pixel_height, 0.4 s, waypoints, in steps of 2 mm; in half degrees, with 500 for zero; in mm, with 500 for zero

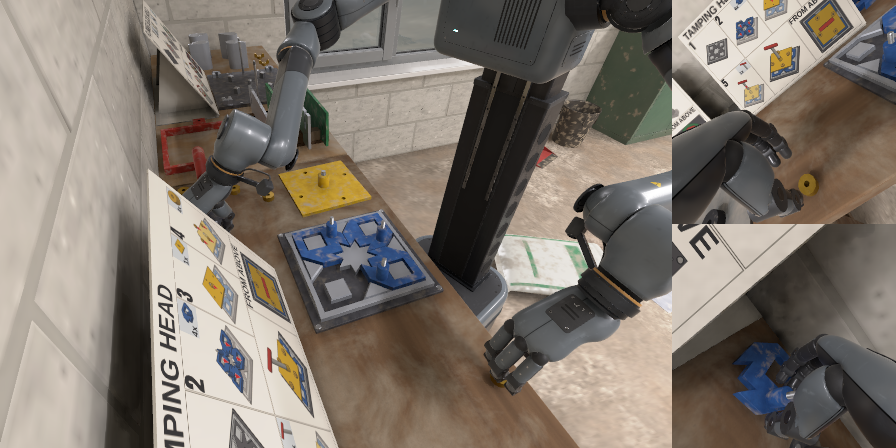R -233 507 532, -2 98 19, -85 9 -52, 36, tips 17 21 124, 26 73 124, 6 74 124, -15 74 121. L 261 474 261, 0 100 0, 93 0 37, 39, tips 16 -19 124, 26 -74 124, 6 -74 125, -15 -74 121. Camera 1324, 2 66 75, 100 -2 0

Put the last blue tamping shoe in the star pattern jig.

R211234409500500500494t500506500i500496500m500495500r500495500 L514357425500500500499t500499500i500500500m500500500r500500500
